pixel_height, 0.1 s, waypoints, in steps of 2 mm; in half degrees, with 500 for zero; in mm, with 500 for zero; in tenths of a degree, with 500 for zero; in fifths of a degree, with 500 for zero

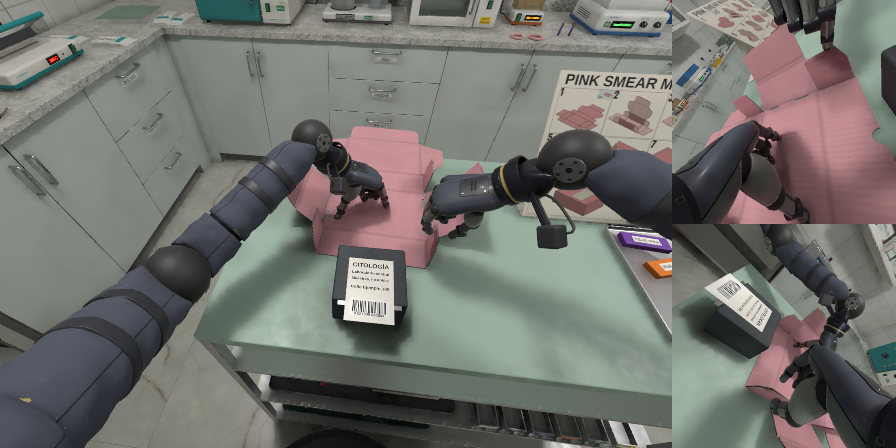R 191 419 350, 2 98 18, -97 -2 25, 14, tips 15 26 124, 15 66 125, 6 44 74, -10 40 66, -22 39 59. L 63 499 481, 1 100 1, -96 1 -28, 73, tips 15 14 122, 15 -104 124, 6 -44 73, -10 -41 64, -22 -39 58. Base. Head 0 49. Camera 1381, 0 75 66, 100 0 0

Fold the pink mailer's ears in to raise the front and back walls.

R440230480500500500501t500500500i500500500m500500500r500500500l500500500 L361213433499499501485t501496501i500502500m500500499r500500499l500500499 B500500500 E500499
